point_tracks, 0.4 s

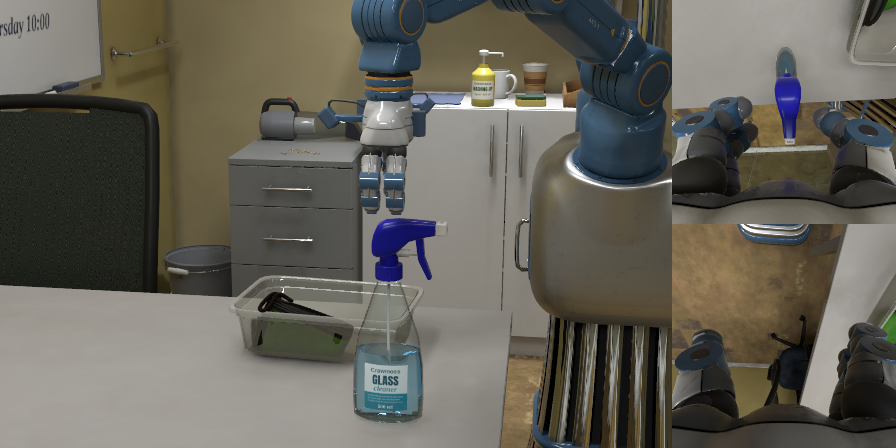R 88 -125 2027, 1 97 24, -18 24 -95, 115, tips 0 -72 116, 15 70 117, -15 70 117. L 66 -43 1412, 1 97 24, 18 -24 95, 56, tips 0 40 116, 15 -39 118, -15 -39 118. Camera 608, -1 -97 -24
0: (383.6, 87.5, 1.998)
1: (388.4, 147.4, 2.091)
2: (378.0, 160.7, 1.963)
3: (0.000, -0.072, 0.116)
4: (0.015, 0.070, 0.117)
5: (-0.015, 0.070, 0.117)
10: (387.8, 93.8, 1.383)
11: (391.3, 182.8, 1.448)
12: (383.1, 195.3, 1.376)
13: (0.000, 0.040, 0.116)
14: (0.015, -0.039, 0.118)
15: (-0.015, -0.039, 0.118)

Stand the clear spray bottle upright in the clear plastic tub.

0: (383.6, 87.6, 1.998)
1: (388.3, 147.5, 2.091)
2: (378.0, 160.7, 1.963)
10: (386.9, 128.9, 1.398)
11: (389.5, 216.8, 1.455)
12: (383.4, 228.0, 1.398)
13: (0.000, 0.032, 0.115)
14: (0.015, -0.031, 0.117)
15: (-0.015, -0.031, 0.117)
